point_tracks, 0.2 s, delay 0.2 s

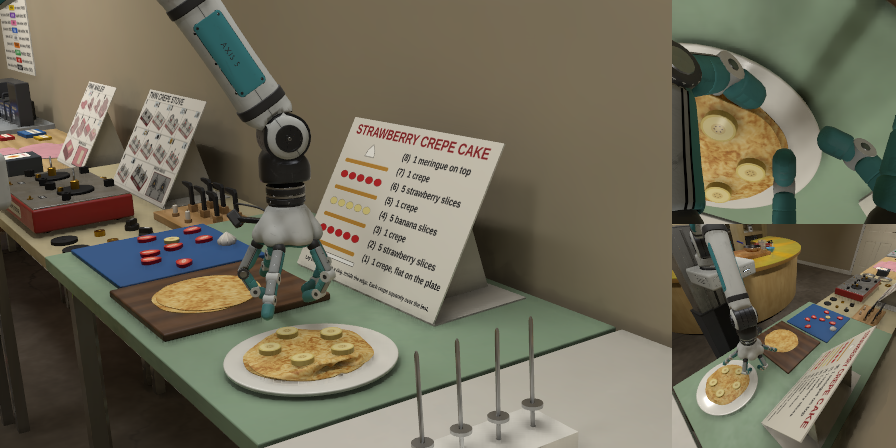R -70 114 1461, 3 98 22, 100 -5 8, 48, tips 0 -32 133, 113 -37 129, 19 26 132, -18 26 133, -112 -36 129. Base. Camera 544, -6 -96 -26
0: (286.0, 221.3, 1.435)
1: (267.2, 298.7, 1.458)
2: (311.2, 296.2, 1.463)
3: (0.000, -0.032, 0.133)
4: (0.113, -0.037, 0.129)
5: (0.019, 0.026, 0.132)
6: (-0.018, 0.026, 0.133)
7: (-0.112, -0.036, 0.129)
base: (0.000, 0.000, 0.000)

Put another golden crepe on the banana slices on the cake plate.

0: (259.4, 208.4, 1.521)
1: (242.1, 283.6, 1.531)
2: (281.0, 278.1, 1.560)
3: (0.000, -0.031, 0.133)
5: (0.018, 0.025, 0.132)
6: (-0.018, 0.025, 0.132)
7: (-0.112, -0.036, 0.130)
